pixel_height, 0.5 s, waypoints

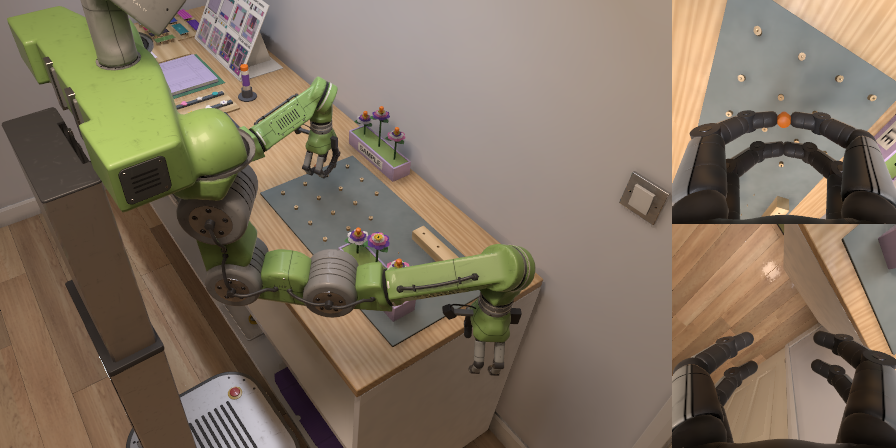R 291 1005 683, -1 100 1, 4 -1 100, 64, tips 19 -40 143, 18 40 141, -18 40 141, -18 -40 141. L -35 1068 1332, 0 100 0, 52 0 86, 10, tips 19 12 130, 18 -13 131, -18 -6 130, -18 6 130. Base. Camera 1180, 0 69 72, 100 0 0

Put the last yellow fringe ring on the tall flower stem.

R492372165499517500536t500481504i500521505m500521505r500479505 L321171111500500500490t500496498i500505498m500505497r500495497 B500500500
